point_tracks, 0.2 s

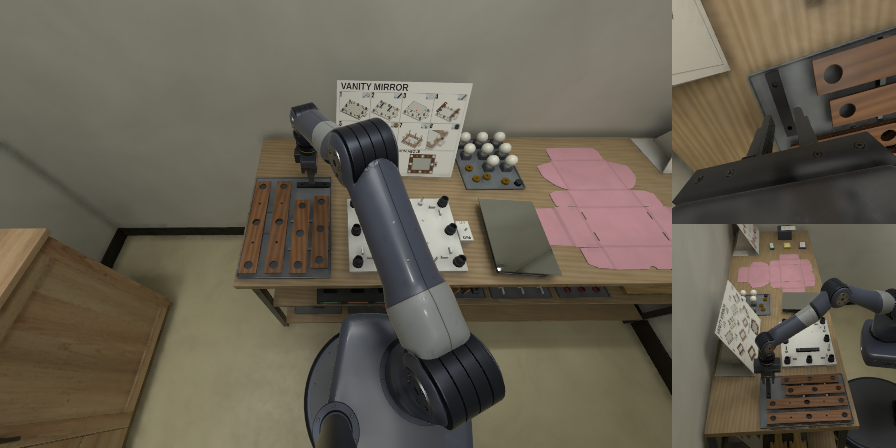R -81 -161 878, 0 53 85, 1 85 -53, 30. Base. Camera 1515, 0 -53 -85
0: (307.9, 147.9, 0.777)
1: (311.3, 170.0, 0.892)
2: (310.7, 181.1, 0.865)
base: (0.000, 0.000, 0.000)

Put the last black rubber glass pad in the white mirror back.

0: (308.7, 151.9, 0.792)
1: (311.9, 173.2, 0.907)
2: (311.3, 184.1, 0.880)
